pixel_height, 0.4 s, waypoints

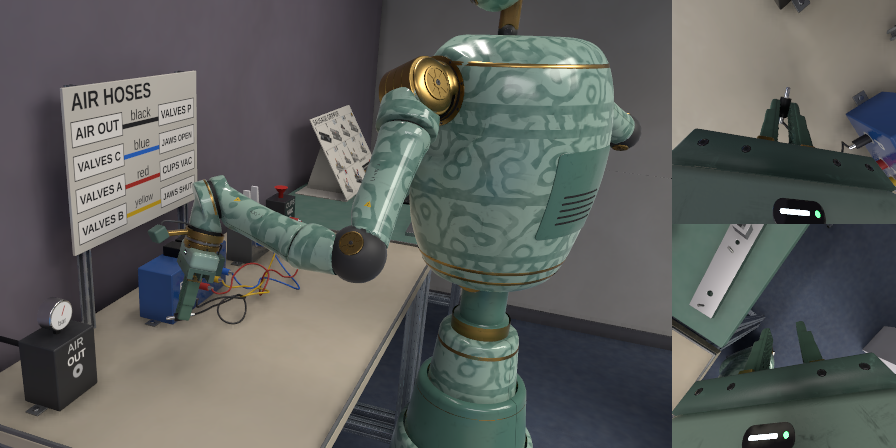R 463 476 1775, -8 94 33, 85 -11 51, 34. L -241 532 1020, -22 95 -22, -38 12 92, 13. Base. Camera 625, 2 32 95, 100 -6 0

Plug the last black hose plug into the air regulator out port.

R483188149 L168313102497526499494 B500500500
